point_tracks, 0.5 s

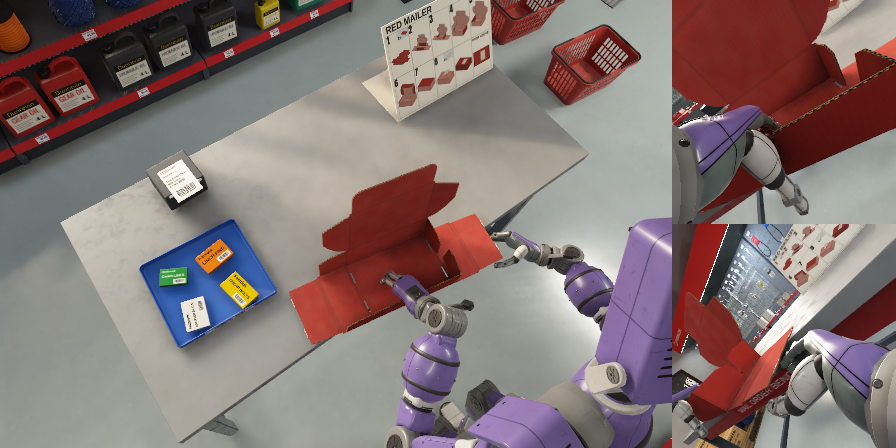R 446 87 1382, -91 39 -16, -42 -83 37, 52, tips 15 13 124, 21 80 125, 4 80 125, -12 81 122. L 180 191 1281, -12 35 93, 52 82 -24, 96, tips 15 12 123, 21 -106 124, 4 -106 125, -13 -107 122. Base. Camera 1235, 6 -43 -90
0: (526.3, 236.7, 1.401)
1: (497.6, 264.1, 1.369)
2: (484.1, 242.7, 1.396)
3: (0.015, 0.013, 0.124)
4: (0.021, 0.080, 0.125)
5: (0.004, 0.080, 0.125)
6: (-0.012, 0.081, 0.122)
10: (415.3, 284.6, 1.169)
11: (415.3, 313.9, 1.267)
12: (390.9, 276.5, 1.295)
13: (0.015, 0.012, 0.123)
14: (0.021, -0.106, 0.124)
15: (0.004, -0.106, 0.125)
16: (-0.013, -0.107, 0.122)
base: (0.000, 0.000, 0.000)

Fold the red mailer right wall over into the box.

0: (523.2, 238.3, 1.399)
1: (494.4, 265.8, 1.367)
2: (480.9, 244.2, 1.394)
3: (0.015, 0.014, 0.124)
5: (0.004, 0.081, 0.125)
10: (413.7, 285.4, 1.180)
11: (414.7, 314.9, 1.274)
12: (391.7, 280.9, 1.306)
15: (0.004, -0.090, 0.128)
16: (-0.012, -0.107, 0.122)
